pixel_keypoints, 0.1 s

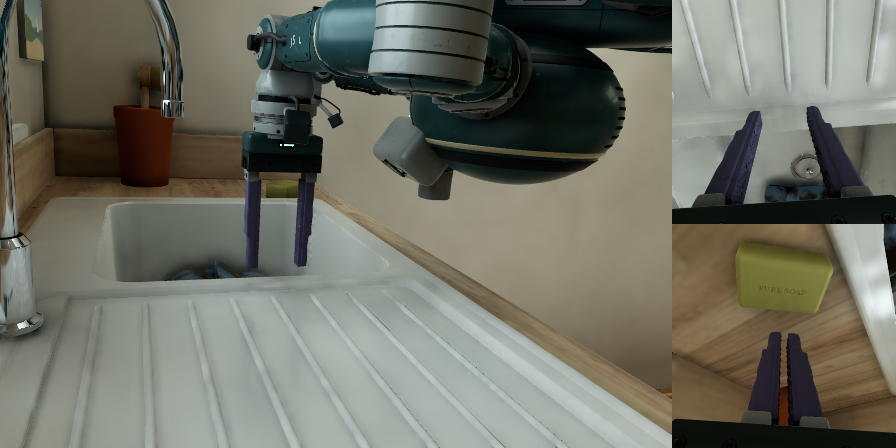R -141 -128 1202, -48 84 26, -31 11 -94, 6. L -67 36 637, -7 97 23, -94 1 -34, 45. Camera 395, 7 -97 -23

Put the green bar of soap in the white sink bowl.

R459332500446412510428407488
